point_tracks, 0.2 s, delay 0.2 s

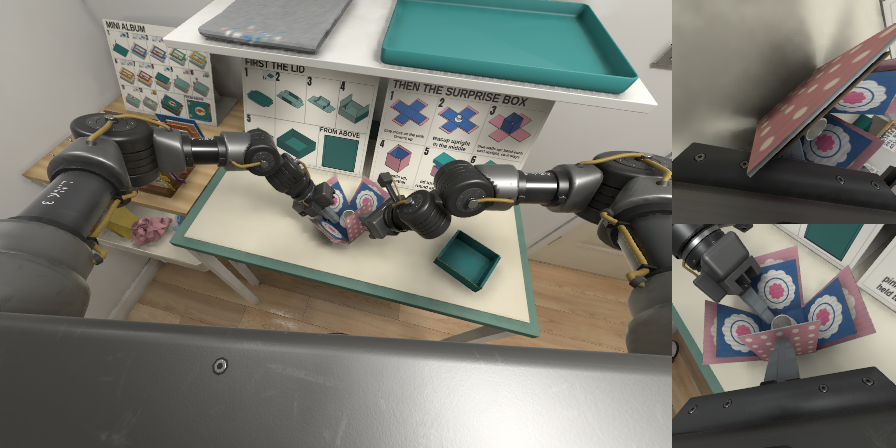R 74 -17 654, -45 0 89, 72 -60 36, 0. L -5 -17 728, 57 51 64, 82 -29 -50, 0. Base. Head 3 59. Camera 635, 0 -52 -85
0: (392.8, 215.2, 0.547)
1: (360.5, 218.8, 0.650)
2: (365.5, 214.4, 0.658)
10: (307.0, 193.5, 0.651)
11: (336.0, 216.3, 0.723)
12: (330.5, 218.3, 0.733)
base: (0.000, 0.000, 0.000)
head: (0.060, 1.024)

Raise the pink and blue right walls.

0: (390.3, 213.9, 0.552)
1: (358.5, 217.7, 0.656)
2: (363.6, 213.3, 0.663)
10: (307.8, 196.0, 0.658)
11: (336.1, 218.6, 0.731)
12: (330.6, 220.7, 0.740)
head: (0.058, 1.024)
